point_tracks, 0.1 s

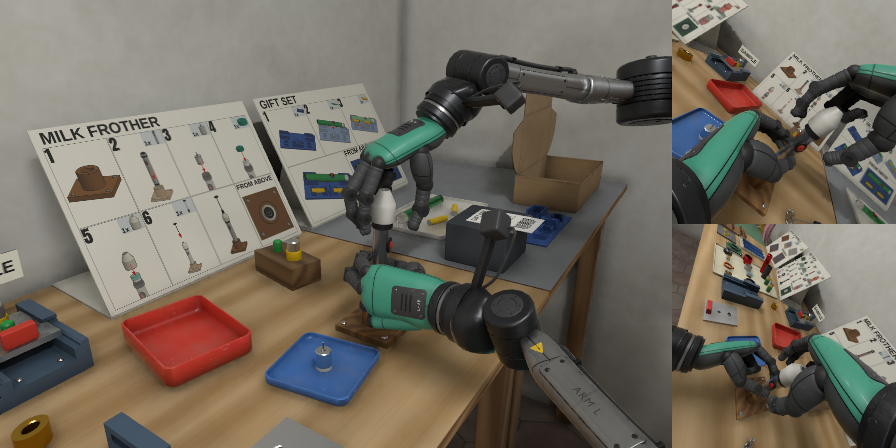R 67 -3 663, -10 96 28, -94 0 -35, 56, tips 14 9 124, 24 81 127, 6 81 125, -10 41 64, -22 39 59. L 59 55 689, -7 -17 98, 100 3 8, 15, tips 16 -32 124, 26 -62 126, 8 -63 125, -10 -43 55, -22 -42 51. Base. Camera 383, -2 -94 -34
0: (399.9, 126.4, 0.630)
1: (413.5, 220.4, 0.676)
2: (359.9, 220.4, 0.650)
3: (0.014, 0.009, 0.124)
4: (0.024, 0.081, 0.127)
5: (0.006, 0.081, 0.125)
6: (-0.010, 0.041, 0.064)
7: (-0.022, 0.039, 0.059)
10: (396.1, 290.4, 0.571)
11: (392.4, 264.2, 0.690)
12: (366.3, 263.7, 0.688)
13: (0.016, -0.032, 0.124)
14: (0.026, -0.062, 0.126)
15: (0.008, -0.063, 0.125)
16: (-0.010, -0.043, 0.055)
17: (-0.022, -0.042, 0.051)
base: (0.000, 0.000, 0.000)

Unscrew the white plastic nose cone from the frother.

0: (400.1, 126.5, 0.630)
1: (412.2, 220.5, 0.675)
2: (362.0, 220.5, 0.650)
3: (0.015, 0.013, 0.124)
4: (0.024, 0.080, 0.127)
5: (0.007, 0.080, 0.125)
6: (-0.010, 0.040, 0.066)
7: (-0.021, 0.039, 0.059)
10: (397.5, 290.8, 0.572)
11: (388.5, 264.5, 0.691)
12: (373.1, 264.1, 0.689)
13: (0.016, -0.072, 0.103)
14: (0.020, -0.038, 0.115)
15: (0.006, -0.044, 0.116)
16: (-0.010, -0.044, 0.055)
